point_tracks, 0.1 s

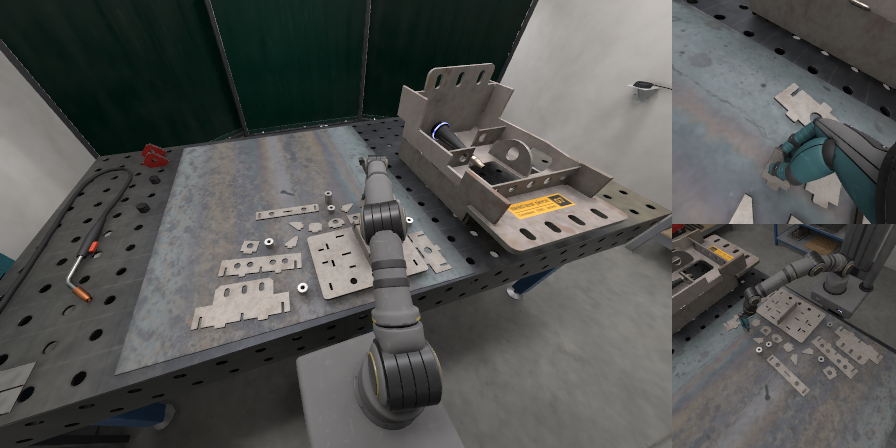R 119 -104 912, -51 44 74, 85 11 52, 1, tips 13 32 104, 18 45 106, 3 46 105. Base. Camera 628, 0 -69 -73
0: (384.0, 180.5, 0.823)
1: (362.1, 197.0, 0.907)
2: (366.2, 197.9, 0.918)
3: (0.013, 0.032, 0.104)
4: (0.018, 0.045, 0.106)
5: (0.003, 0.046, 0.105)
base: (0.000, 0.000, 0.000)

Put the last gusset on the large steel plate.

0: (384.2, 182.7, 0.832)
1: (362.5, 198.8, 0.915)
2: (366.2, 199.6, 0.926)
3: (0.012, 0.031, 0.104)
4: (0.016, 0.045, 0.106)
5: (0.003, 0.047, 0.105)
